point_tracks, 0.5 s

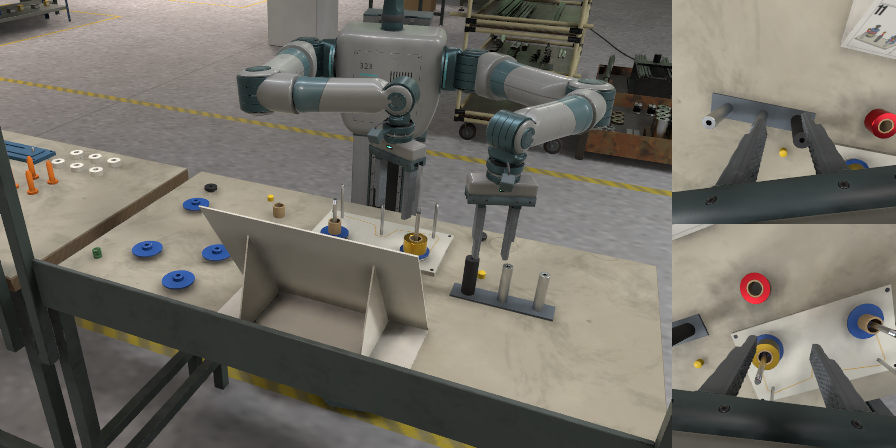R 130 -39 1395, -2 88 48, -66 -37 65, 72. L 315 57 1250, -2 88 48, -100 -4 3, 48. Base. Camera 787, 2 -87 -48
0: (395.5, 157.1, 1.337)
1: (406.9, 213.1, 1.365)
2: (377.9, 198.9, 1.425)
10: (498.2, 198.5, 1.192)
11: (472.6, 250.2, 1.251)
12: (506.0, 251.7, 1.249)
base: (0.000, 0.000, 0.000)

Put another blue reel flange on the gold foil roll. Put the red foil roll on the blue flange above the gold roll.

0: (331.5, 169.5, 1.319)
1: (344.7, 225.9, 1.347)
2: (317.5, 211.2, 1.406)
10: (435.4, 196.7, 1.243)
11: (406.1, 246.2, 1.303)
12: (453.1, 248.3, 1.300)
